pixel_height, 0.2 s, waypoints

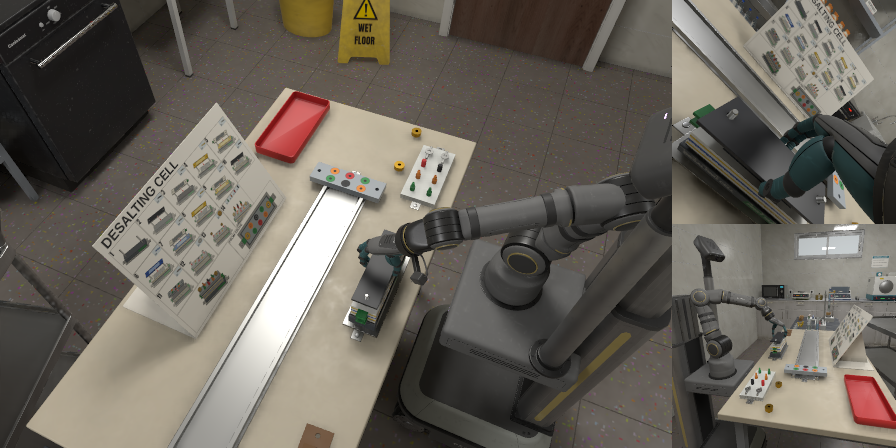R 86 931 578, 1 100 2, -90 0 43, 52, tips 10 4 104, 17 68 105, 4 69 105. Base. Camera 1033, 0 80 60, 100 0 0

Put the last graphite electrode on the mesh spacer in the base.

R377271082500500500485t500510500i500496500m500493499 B500499500
